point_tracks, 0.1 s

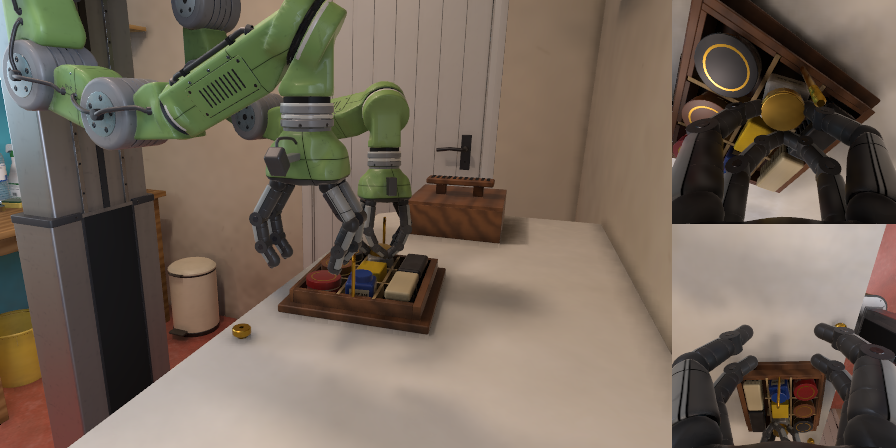R -32 37 567, 0 97 26, -95 -8 30, 61, tips 19 -38 146, 18 38 147, -18 37 147, -18 -38 146. L 88 46 862, 1 99 16, 98 -5 21, 34, tips 18 24 145, 18 -26 146, -18 -4 146, -18 4 146. Base. Camera 333, 0 -97 -26
0: (306.8, 154.1, 0.536)
1: (340.0, 257.2, 0.555)
2: (277.8, 250.4, 0.579)
3: (0.019, -0.038, 0.146)
4: (0.018, 0.038, 0.147)
5: (-0.018, 0.037, 0.147)
6: (-0.018, -0.038, 0.146)
10: (383.2, 182.9, 0.843)
11: (396.6, 247.3, 0.868)
12: (368.8, 249.0, 0.857)
13: (0.018, 0.024, 0.145)
14: (0.018, -0.026, 0.146)
15: (-0.018, -0.004, 0.146)
16: (-0.018, 0.004, 0.146)
base: (0.000, 0.000, 0.000)

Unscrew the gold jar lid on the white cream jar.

0: (307.0, 154.2, 0.536)
1: (339.9, 257.3, 0.555)
2: (278.2, 250.5, 0.579)
3: (0.018, -0.039, 0.146)
5: (-0.018, 0.037, 0.146)
6: (-0.018, -0.037, 0.146)
10: (383.1, 183.3, 0.843)
11: (393.1, 247.9, 0.867)
12: (373.0, 249.2, 0.859)
13: (0.018, -0.011, 0.127)
14: (0.019, 0.026, 0.112)
15: (-0.018, 0.043, 0.102)
16: (-0.018, -0.043, 0.102)
